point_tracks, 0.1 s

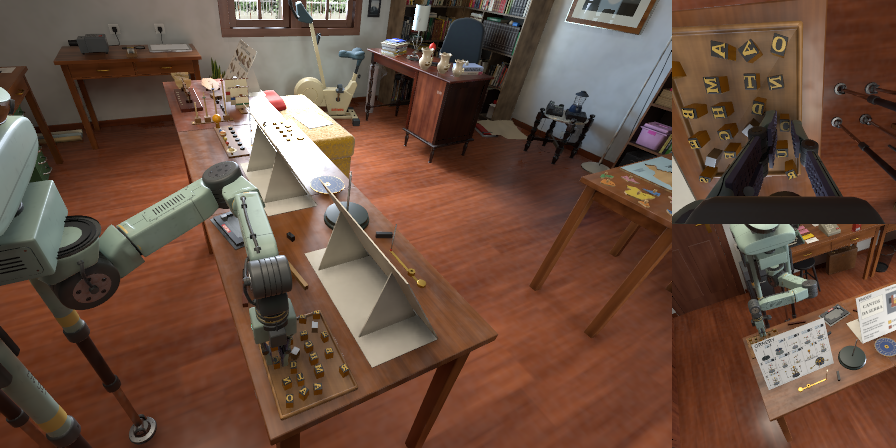R -132 289 770, -6 80 60, -93 17 -32, 18. Base. Camera 746, 6 -80 -60
0: (272.3, 320.0, 0.698)
1: (283.4, 351.7, 0.776)
2: (266.5, 356.8, 0.764)
base: (0.000, 0.000, 0.000)

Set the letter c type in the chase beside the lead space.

0: (272.1, 321.2, 0.700)
1: (283.2, 352.7, 0.779)
2: (266.3, 357.8, 0.767)
